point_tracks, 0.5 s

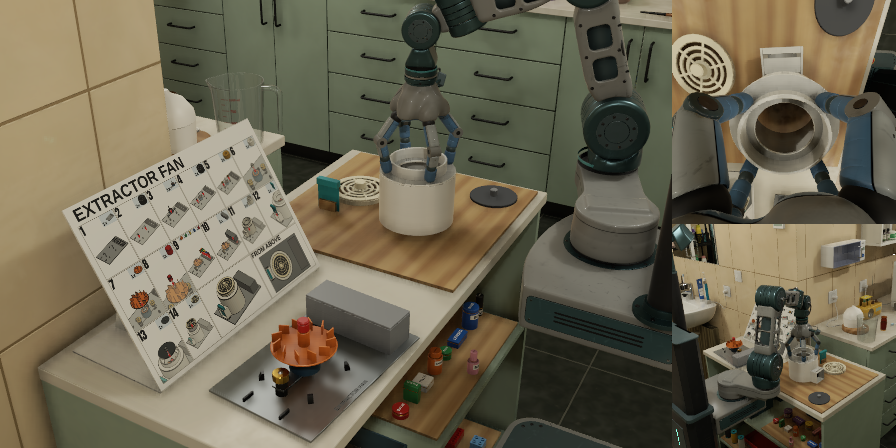R 157 -122 1593, 1 88 48, 29 45 -84, 106, tips 0 -63 157, 63 0 158, 0 62 158, -61 0 158. Base. Camera 797, -1 -88 -47
0: (418.8, 100.5, 1.536)
1: (404.9, 147.3, 1.646)
2: (429.0, 172.6, 1.540)
3: (0.000, -0.063, 0.157)
4: (0.063, 0.000, 0.158)
5: (0.000, 0.062, 0.158)
6: (-0.061, 0.000, 0.158)
base: (0.000, 0.000, 0.000)

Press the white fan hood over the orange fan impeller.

0: (419.6, 86.3, 1.522)
1: (406.9, 135.9, 1.626)
2: (428.4, 157.6, 1.533)
3: (0.000, -0.048, 0.157)
4: (0.039, 0.000, 0.155)
5: (0.000, 0.038, 0.155)
6: (-0.038, 0.000, 0.155)
